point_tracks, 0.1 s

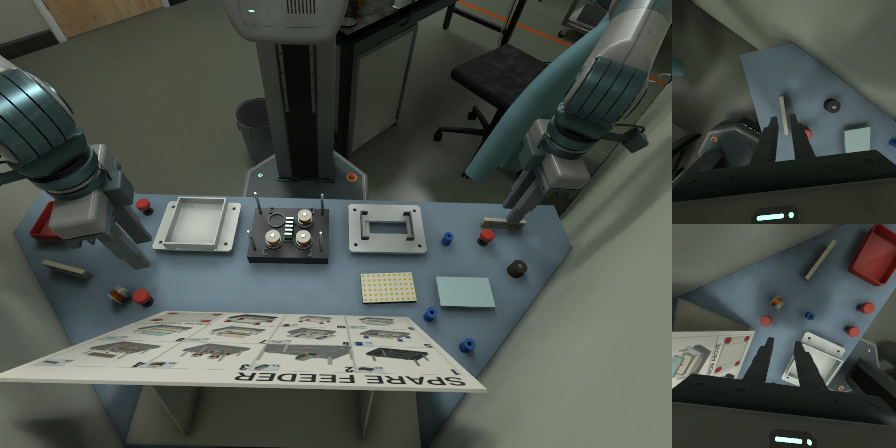R -315 41 543, -3 56 83, -26 -80 53, 38. L 344 -27 654, -2 56 83, -6 83 -56, 22. Base. Camera 578, 2 -56 -83
0: (97.8, 202.8, 0.443)
1: (138.5, 263.8, 0.527)
2: (140.3, 233.4, 0.558)
10: (545.5, 165.6, 0.554)
11: (514.7, 217.8, 0.642)
12: (509.8, 200.5, 0.665)
base: (0.000, 0.000, 0.000)

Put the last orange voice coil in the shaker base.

0: (62.4, 220.9, 0.433)
1: (117.7, 277.1, 0.520)
2: (105.2, 251.0, 0.544)
10: (545.6, 165.6, 0.554)
11: (514.7, 217.8, 0.642)
12: (509.8, 200.6, 0.665)
